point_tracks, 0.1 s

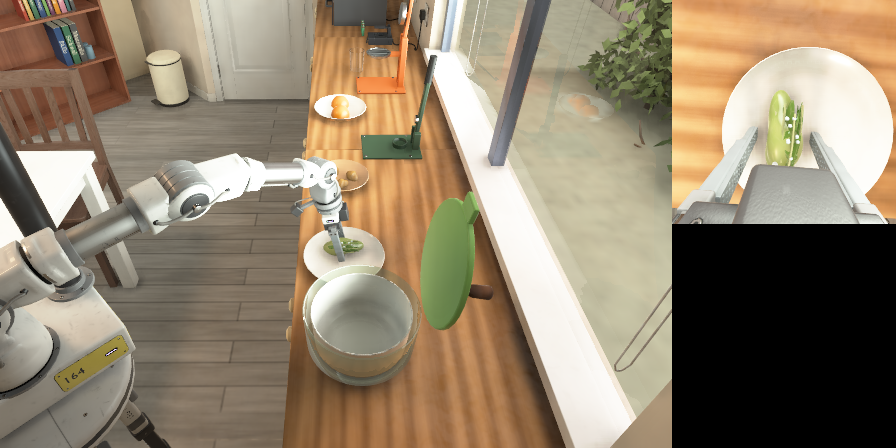R 13 59 1237, 21 73 65, -2 66 -75, 68. Camera 1786, 0 -75 -66
0: (330.3, 211.4, 1.160)
1: (340.2, 234.2, 1.270)
2: (339.9, 257.6, 1.204)

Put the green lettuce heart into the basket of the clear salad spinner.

0: (330.3, 211.7, 1.160)
1: (340.2, 234.9, 1.269)
2: (340.0, 257.3, 1.206)
